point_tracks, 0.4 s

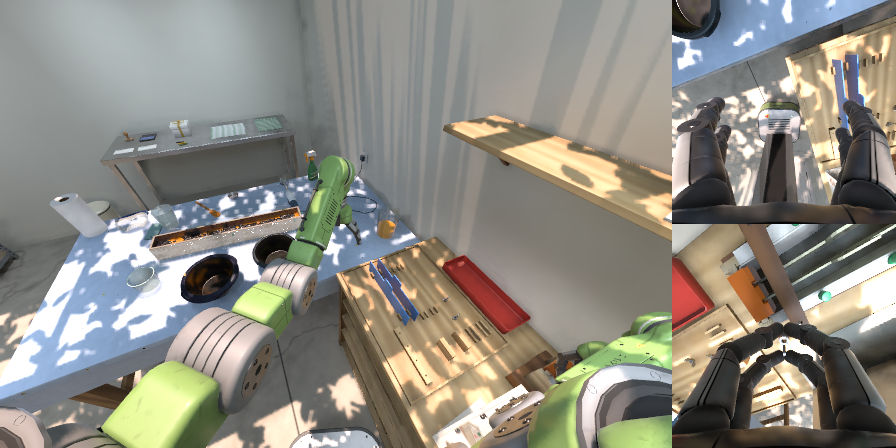R 581 383 551, 1 73 68, -5 68 -73, 0, tips 19 -7 146, 18 7 146, -18 7 146, -18 -7 146. L 2 49 759, 0 73 68, 100 -4 4, 126, tips 18 74 147, 18 -74 147, -18 -74 147, -18 74 147. Base. Camera 846, 0 -73 -68
0: (611.7, 364.0, 0.469)
1: (568.1, 374.1, 0.558)
2: (574.0, 383.7, 0.544)
3: (0.019, -0.007, 0.146)
4: (0.018, 0.007, 0.146)
5: (-0.018, 0.007, 0.146)
6: (-0.018, -0.007, 0.146)
10: (335.7, 210.2, 0.677)
11: (357.1, 236.6, 0.762)
12: (314.0, 238.3, 0.756)
13: (0.018, 0.074, 0.147)
14: (0.018, -0.074, 0.147)
15: (-0.018, -0.074, 0.147)
16: (-0.018, 0.074, 0.147)
base: (0.000, 0.000, 0.000)

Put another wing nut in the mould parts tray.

0: (566.7, 327.5, 0.531)
1: (533.2, 341.4, 0.621)
2: (538.5, 349.3, 0.607)
3: (0.018, -0.001, 0.144)
4: (0.018, -0.001, 0.143)
5: (-0.018, -0.001, 0.143)
6: (-0.018, 0.001, 0.142)
10: (335.8, 210.3, 0.677)
11: (357.2, 236.6, 0.762)
12: (314.1, 238.4, 0.756)
